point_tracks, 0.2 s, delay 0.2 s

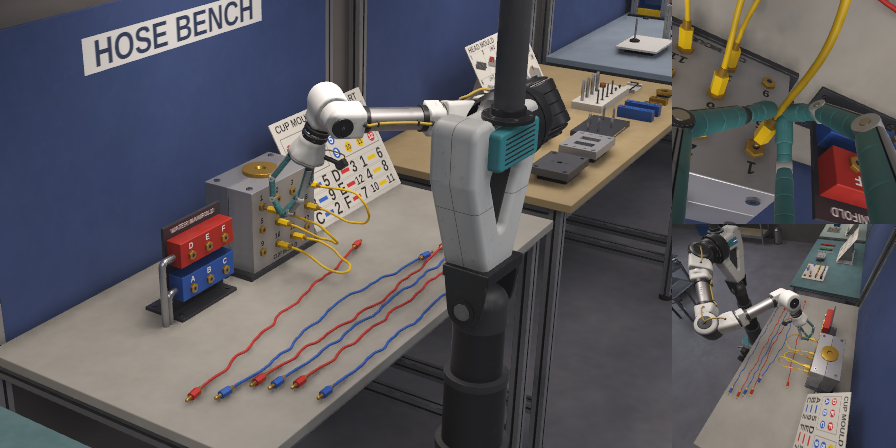R -123 -28 2497, -37 80 48, -58 21 -79, 0, tips 0 -13 199, 4 1 200, -2 1 196. Base. Camera 1159, 0 -92 -40
0: (299.6, 167.7, 2.439)
1: (283.9, 210.0, 2.505)
2: (278.4, 211.7, 2.489)
3: (0.000, -0.013, 0.199)
4: (0.004, 0.001, 0.200)
5: (-0.002, 0.001, 0.196)
base: (0.000, 0.000, 0.000)

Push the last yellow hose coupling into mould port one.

0: (290.6, 164.4, 2.451)
1: (280.6, 204.7, 2.533)
2: (264.1, 209.8, 2.485)
3: (0.000, 0.016, 0.187)
4: (-0.033, -0.019, 0.178)
5: (0.027, -0.016, 0.180)
